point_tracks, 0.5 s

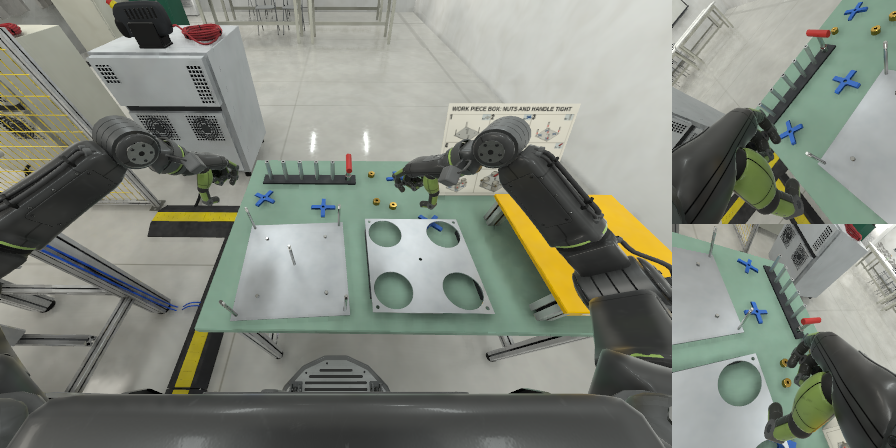R 188 -64 559, 0 63 78, -66 -59 47, 31, tips 17 14 111, 16 76 108, 6 44 74, -10 40 66, -21 39 60. L -279 -79 568, 1 63 78, -37 72 -58, 31, tips 17 -14 111, 16 -76 108, 6 -44 74, -10 -40 66, -22 -39 59. Base. Head 0 52. Camera 590, 0 -62 -79
0: (424.9, 156.3, 0.466)
1: (418.7, 203.1, 0.547)
2: (401.9, 192.2, 0.572)
3: (0.017, 0.014, 0.111)
4: (0.016, 0.076, 0.108)
5: (0.006, 0.044, 0.074)
6: (-0.010, 0.040, 0.066)
7: (-0.021, 0.039, 0.060)
10: (202.9, 150.1, 0.475)
11: (218.1, 198.4, 0.553)
12: (231.4, 185.4, 0.583)
13: (0.017, -0.014, 0.111)
14: (0.016, -0.076, 0.108)
15: (0.006, -0.044, 0.074)
16: (-0.010, -0.040, 0.066)
17: (-0.022, -0.039, 0.059)
base: (0.000, 0.000, 0.000)
head: (-0.001, 0.902)

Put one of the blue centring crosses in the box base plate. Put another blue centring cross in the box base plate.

0: (372.9, 140.1, 0.503)
1: (373.1, 185.0, 0.588)
2: (361.5, 177.3, 0.607)
3: (0.016, 0.021, 0.106)
4: (0.016, 0.072, 0.107)
6: (-0.010, 0.040, 0.065)
10: (221.4, 131.6, 0.534)
11: (236.2, 176.8, 0.615)
12: (240.7, 167.2, 0.641)
13: (0.016, -0.021, 0.106)
14: (0.016, -0.072, 0.107)
17: (-0.021, -0.039, 0.059)
